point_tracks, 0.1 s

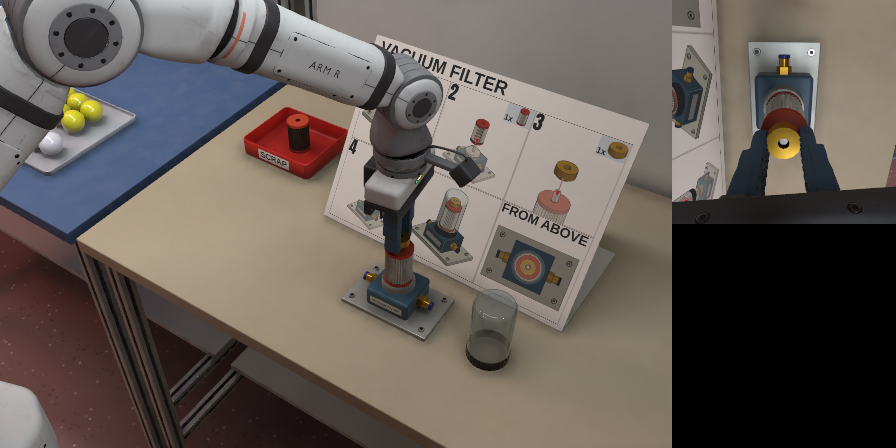R 84 16 978, 3 74 67, -49 59 -64, 24. Base. Camera 799, -3 -74 -67
0: (400.1, 163.5, 0.898)
1: (404.3, 225.1, 0.992)
2: (390.1, 244.9, 0.964)
base: (0.000, 0.000, 0.000)

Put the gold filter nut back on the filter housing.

0: (400.8, 164.5, 0.900)
1: (404.7, 233.4, 0.983)
2: (391.9, 238.7, 0.976)
